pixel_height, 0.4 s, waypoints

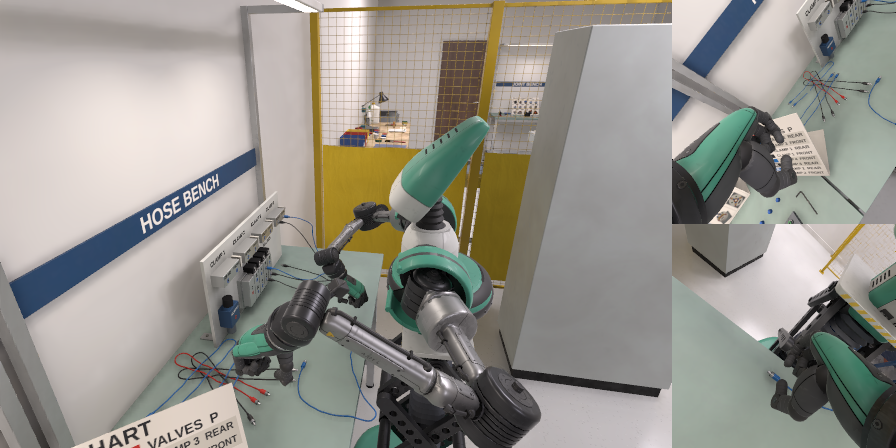R 46 787 1096, -13 99 9, 99 13 -8, 10, tips 17 29 106, 17 65 108, 7 44 74, -10 41 66, -21 39 60. L -117 506 500, 0 100 0, 81 0 -59, 10, tips 17 -29 107, 18 -65 108, 6 -44 74, -10 -40 66, -21 -39 60. Base. Camera 886, 0 40 92, 100 1 0

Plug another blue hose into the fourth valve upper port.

R355328030513514483500t500500500i500500500m500500500r500500500l500500500 L270375380500500500499t500500499i500500500m500500500r499500500l500499500
